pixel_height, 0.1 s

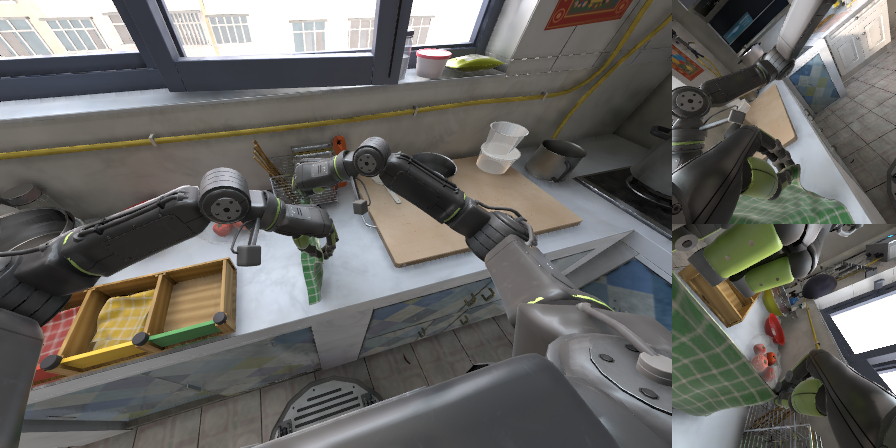R -82 396 463, -28 85 44, -96 -24 -15, 0, tips 14 42 126, 24 47 125, 7 50 126, -10 43 56, -22 42 51. L -32 395 272, 14 99 3, -95 14 -29, 0, tips 15 -42 123, 23 -54 125, 7 -54 125, -10 -43 56, -22 -42 51. Base. Head -15 48. Camera 600, 0 74 67, 100 0 0

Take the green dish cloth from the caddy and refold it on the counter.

R310196193500500500500t504527489i496490496m498488493r500500500l501499501 L326254194500500500500t502484493i498508497m499508496r500500500l501501500 B500500500 E499500
